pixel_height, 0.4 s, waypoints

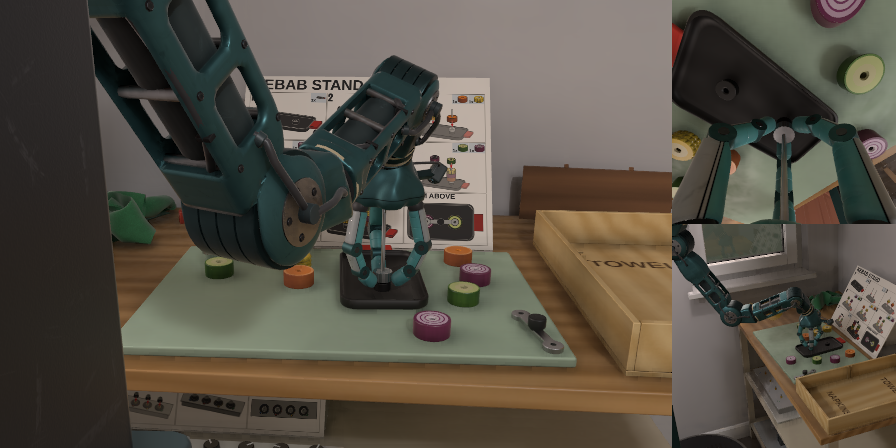R 61 289 760, -1 100 -1, 13 -1 -99, 24, tips 0 -21 152, 18 10 152, -17 10 153. Camera 331, 0 28 96, 100 0 0

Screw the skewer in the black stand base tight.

R381271042500500500508t500496500i503502500m496502499
